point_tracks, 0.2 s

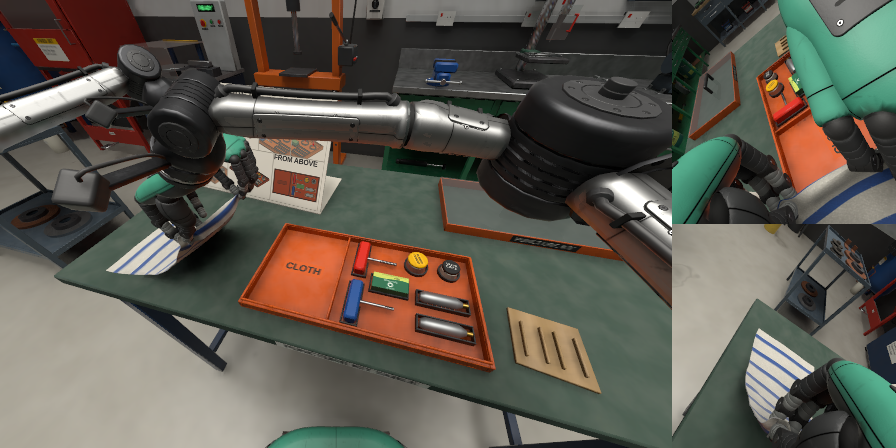R -238 20 363, -1 72 70, -93 -26 25, 0, tips 18 49 121, 22 61 126, 4 56 124, -12 53 122, -27 54 109. L -202 -67 456, 1 72 69, -98 -12 15, 0, tips 17 -48 120, 21 -60 125, 5 -55 124, -13 -54 122, -28 -56 109. Base. Head 0 34. Camera 1263, 0 -72 -69
0: (145.0, 169.7, 0.279)
1: (192.9, 236.9, 0.360)
2: (183.4, 233.5, 0.365)
3: (0.018, 0.049, 0.121)
4: (0.022, 0.061, 0.126)
5: (0.004, 0.056, 0.124)
6: (-0.012, 0.053, 0.122)
7: (-0.027, 0.054, 0.109)
10: (212.4, 130.5, 0.373)
11: (231.0, 189.5, 0.457)
12: (240.0, 190.5, 0.454)
13: (0.017, -0.048, 0.120)
14: (0.021, -0.060, 0.125)
15: (0.005, -0.055, 0.124)
16: (-0.013, -0.054, 0.122)
17: (-0.028, -0.056, 0.109)
base: (0.000, 0.000, 0.000)
head: (0.001, 0.600)

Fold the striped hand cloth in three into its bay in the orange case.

0: (114.7, 122.4, 0.241)
1: (175.9, 209.4, 0.322)
2: (165.5, 206.2, 0.327)
3: (0.019, 0.066, 0.112)
4: (0.020, 0.042, 0.119)
5: (0.005, 0.051, 0.122)
6: (-0.012, 0.052, 0.122)
10: (198.5, 91.5, 0.337)
11: (221.5, 163.4, 0.421)
12: (231.3, 164.2, 0.418)
13: (0.019, -0.064, 0.112)
14: (0.020, -0.044, 0.119)
15: (0.005, -0.052, 0.122)
head: (0.001, 0.598)
